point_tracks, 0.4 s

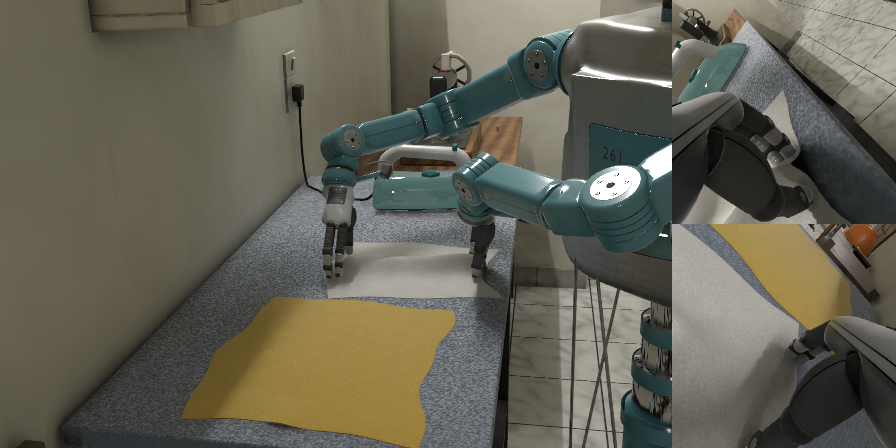R 12 66 1586, 4 95 31, -23 31 -92, 96, tips 15 -12 123, 21 105 124, 4 107 125. L 257 74 1541, -7 93 36, -22 34 -91, 29, tips 15 -21 124, 21 -64 125, 4 -66 125. Camera 1399, -5 -95 -31
0: (338.8, 197.0, 1.549)
1: (348.0, 248.0, 1.639)
2: (334.2, 269.7, 1.532)
3: (0.015, -0.012, 0.123)
4: (0.021, 0.105, 0.124)
5: (0.004, 0.107, 0.125)
10: (485.1, 202.0, 1.497)
11: (475.4, 269.1, 1.519)
12: (477.2, 258.7, 1.563)
13: (0.015, -0.021, 0.124)
14: (0.021, -0.064, 0.125)
15: (0.004, -0.066, 0.125)

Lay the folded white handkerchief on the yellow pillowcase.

0: (338.9, 201.4, 1.552)
1: (348.6, 252.1, 1.643)
2: (334.8, 274.0, 1.536)
3: (0.015, -0.013, 0.123)
10: (484.8, 203.9, 1.497)
11: (475.2, 271.0, 1.518)
12: (477.0, 260.8, 1.562)
15: (0.004, -0.065, 0.125)
